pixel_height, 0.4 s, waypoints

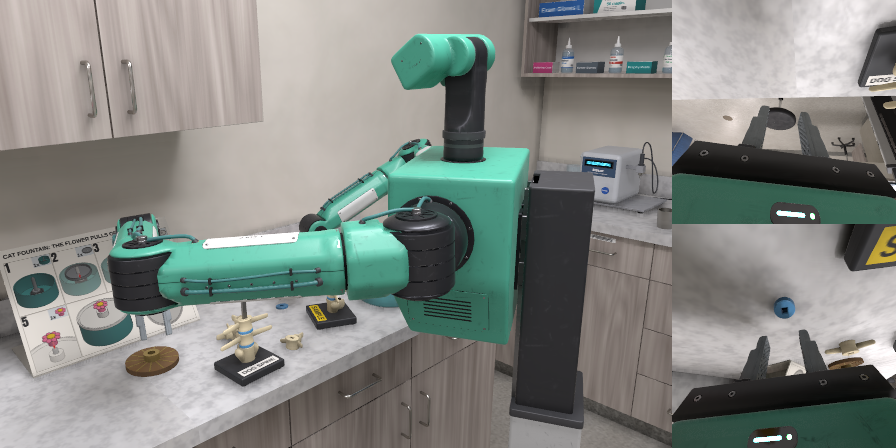R -183 632 1493, -53 82 -22, 37 -1 -93, 38. L -377 524 1047, 20 89 -41, 90 0 43, 38. Base. Camera 679, -1 28 96, 100 3 0

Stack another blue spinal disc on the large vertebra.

R281302014501505501500 L155331155 B500500500
